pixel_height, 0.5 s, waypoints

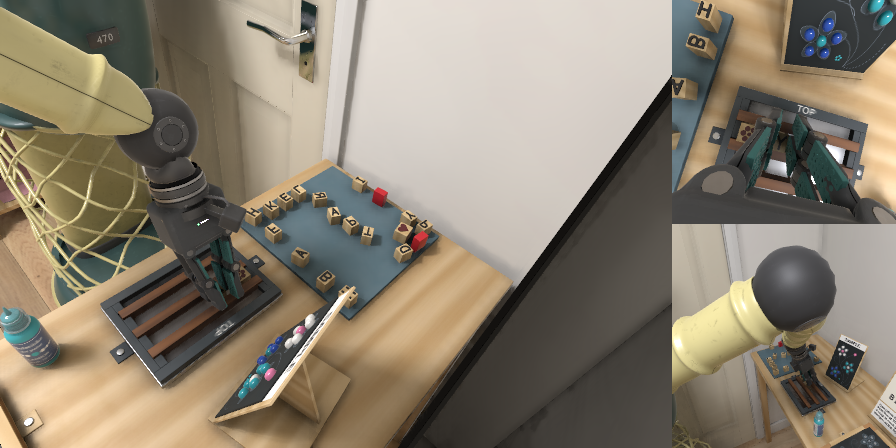R -116 486 337, 25 94 -23, -68 0 -73, 17. Camera 536, 7 71 70, 99 -10 0

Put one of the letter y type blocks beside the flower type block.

R219286048500500500514
